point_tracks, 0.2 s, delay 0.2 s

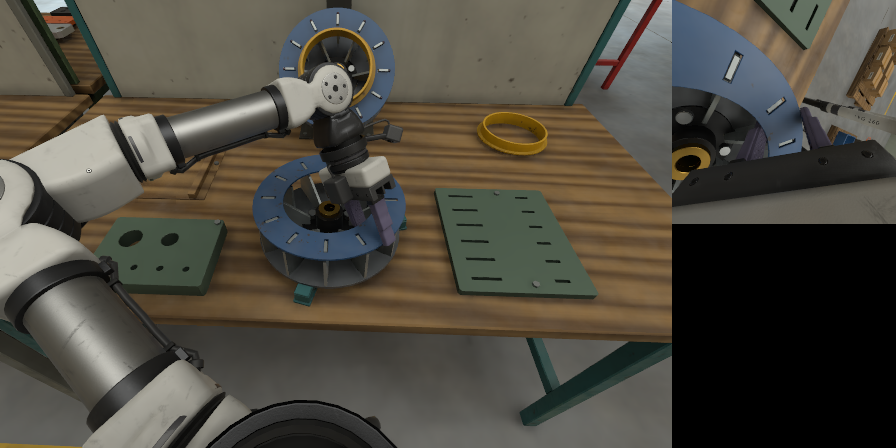R 62 16 527, 36 86 36, 58 10 -81, 46. Base. Camera 499, 0 -68 -73
0: (348.2, 163.3, 0.484)
1: (360.9, 230.6, 0.554)
2: (388.8, 235.9, 0.501)
base: (0.000, 0.000, 0.000)

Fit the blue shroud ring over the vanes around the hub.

0: (349.1, 162.7, 0.480)
1: (362.1, 230.2, 0.549)
2: (386.3, 235.5, 0.504)
